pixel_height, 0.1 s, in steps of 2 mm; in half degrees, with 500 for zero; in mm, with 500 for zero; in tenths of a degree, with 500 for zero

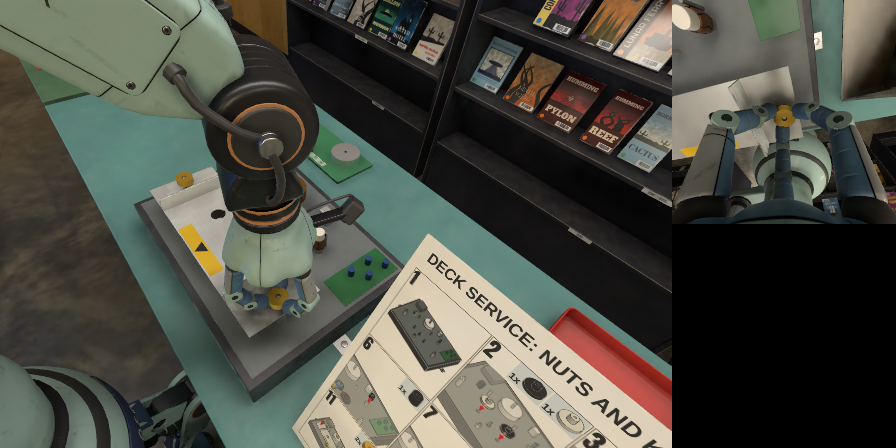R -47 385 222, 0 100 0, -8 0 -100, 20, tips 0 -18 146, 15 10 147, -16 7 147. Base. Camera 1295, 5 75 66, 100 -6 0

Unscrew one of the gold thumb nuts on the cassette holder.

R276294455500456500485t500510496i487490492m514495492
